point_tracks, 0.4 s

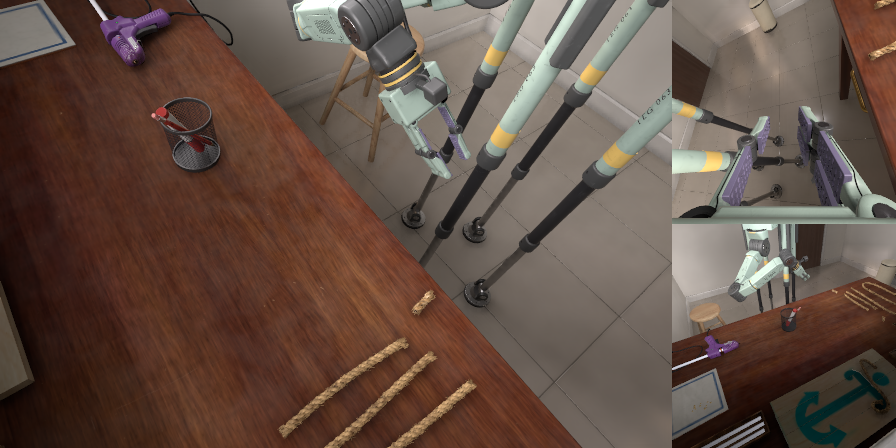R 184 -108 642, 56 73 40, -79 61 -1, 35. Camera 1312, 10 -53 -84
0: (413.2, 93.1, 0.594)
1: (461.9, 146.3, 0.642)
2: (435.4, 166.8, 0.642)

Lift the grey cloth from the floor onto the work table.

0: (437.9, 89.5, 0.590)
1: (478.8, 134.6, 0.661)
2: (455.0, 157.1, 0.661)
